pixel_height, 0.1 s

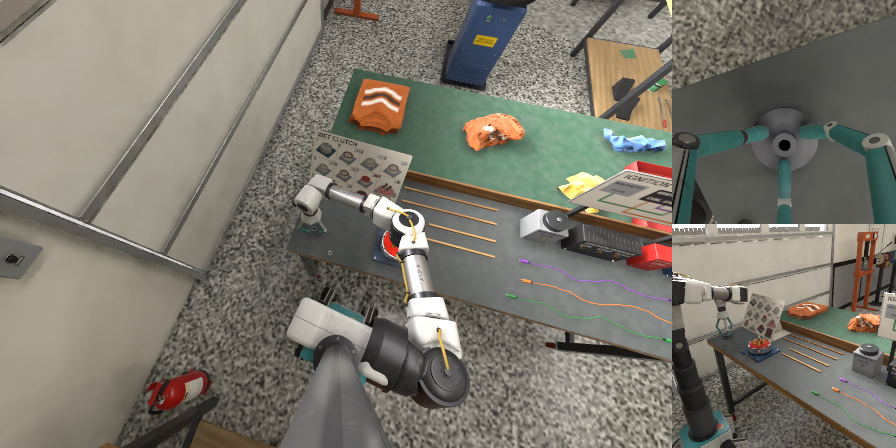R -102 1101 420, 0 100 0, 90 0 43, 39, tips 0 -26 199, 23 13 199, -22 14 199. Base. Camera 1119, 0 93 37, 100 0 0

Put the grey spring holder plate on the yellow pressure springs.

R313228017500500500499t500501500i499499500m500500500 B500500500
